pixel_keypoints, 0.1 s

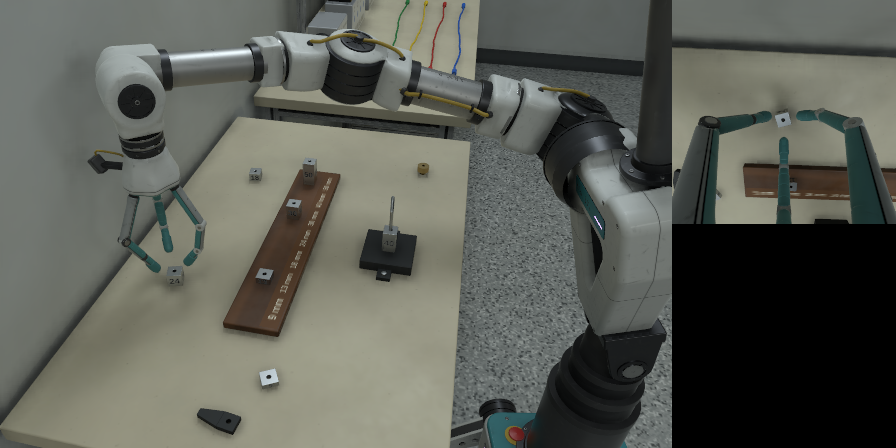R -271 54 931, 0 79 61, 64 -47 61, 43, tips 0 -28 199, 24 14 199, -24 14 199. Base. Camera 667, 0 -79 -61

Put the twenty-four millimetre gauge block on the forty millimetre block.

R321462503317566501350536504t500500500i499500500m501500500 B500500500
